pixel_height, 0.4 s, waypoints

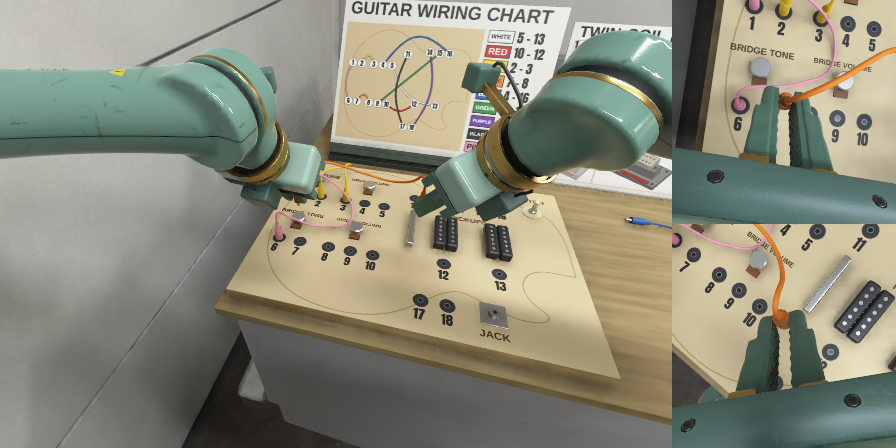R 118 266 322, -32 82 48, 82 0 57, 10. L -57 283 366, 18 82 55, 95 0 -31, 10. Base. Head 0 43. Camera 408, 0 68 73, 100 0 0

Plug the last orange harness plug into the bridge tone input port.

R427203142500500500490 L295214084500500500490 E500500
